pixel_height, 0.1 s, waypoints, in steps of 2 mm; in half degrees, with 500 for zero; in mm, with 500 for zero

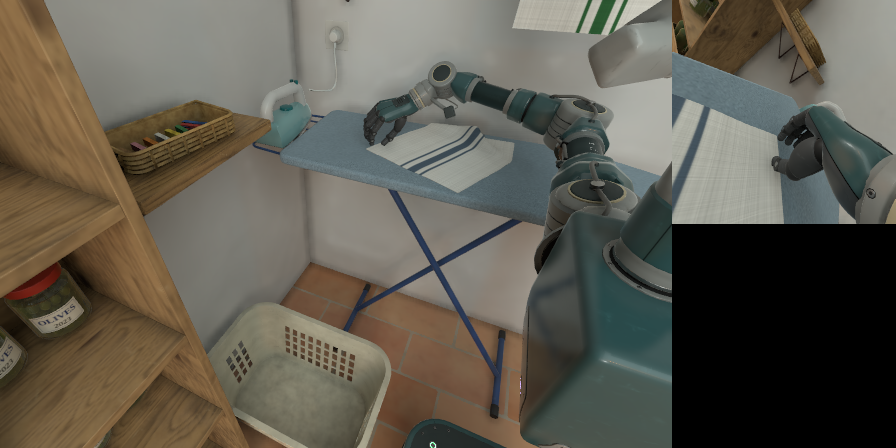R 117 420 884, -34 93 17, -91 -27 -33, 26, tips 15 26 124, 21 67 126, 4 68 125, -13 68 121, -27 70 109. Camera 1320, 0 63 78, 100 0 0

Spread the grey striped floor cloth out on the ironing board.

R369140449499500499501t501499500i500501499m500500500r500500500l500499500
